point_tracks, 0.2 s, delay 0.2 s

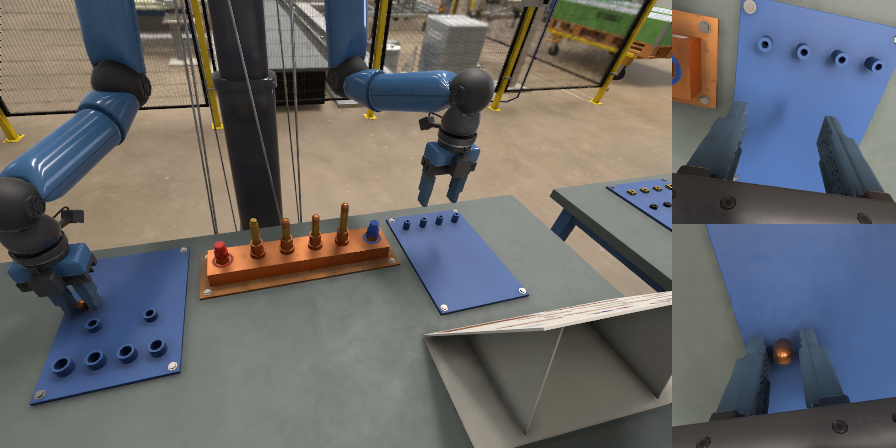R -458 142 602, -5 76 65, 96 -13 23, 28. L 220 -58 721, -5 76 65, 96 -13 23, 60. Base. Camera 539, 5 -76 -65
0: (46.7, 255.9, 0.524)
1: (65.4, 304.4, 0.597)
2: (95.8, 299.5, 0.608)
10: (452.6, 145.4, 0.644)
11: (453.5, 194.0, 0.731)
12: (420.4, 198.2, 0.712)
base: (0.000, 0.000, 0.000)

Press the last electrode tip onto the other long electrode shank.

0: (46.5, 256.0, 0.524)
1: (72.2, 303.5, 0.599)
2: (88.7, 300.8, 0.605)
10: (452.6, 145.5, 0.644)
11: (453.5, 194.0, 0.731)
12: (420.4, 198.3, 0.712)
